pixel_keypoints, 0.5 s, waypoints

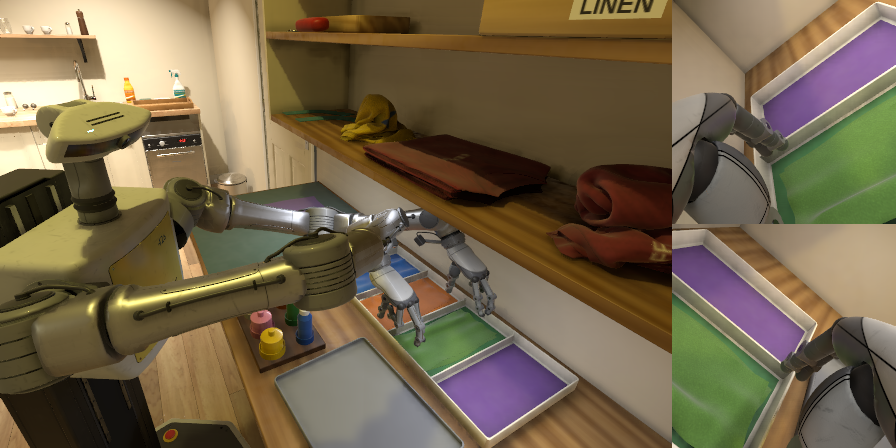R 155 242 882, 4 92 39, 58 29 -76, 104, tips 9 -10 133, 26 110 136, 6 113 136, -11 43 71. L 343 201 977, 7 92 40, -56 -29 78, 104, tips 9 10 133, 26 -108 136, 7 -113 135, -11 -43 72. Base. Camera 699, 2 -89 -46

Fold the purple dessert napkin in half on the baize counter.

R565585501546631501582669501t500500500i500502500m500500500r500500500 L631552501610597498645626504t500500500i500496499m500500500r501501501 B455573500
